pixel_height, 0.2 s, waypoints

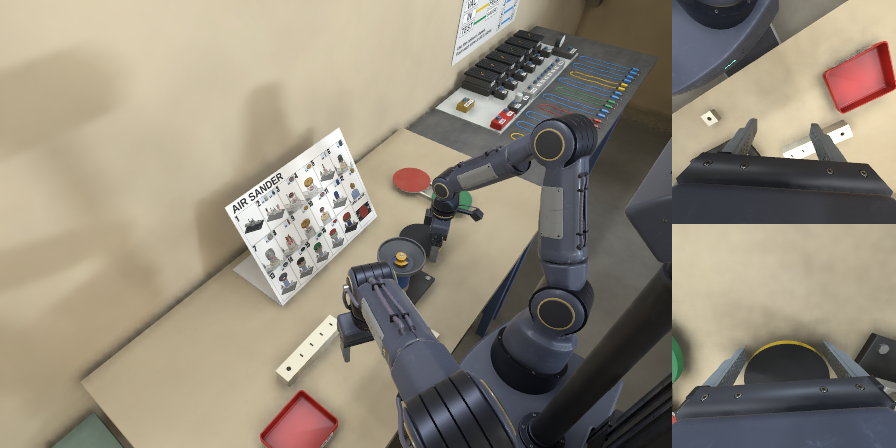R 280 953 846, 0 100 0, -29 0 -96, 110. L 55 820 440, 0 100 0, -96 0 -28, 75. Base. Camera 969, -1 72 70, 100 1 0

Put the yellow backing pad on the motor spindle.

R434242015500500500500 L366349149
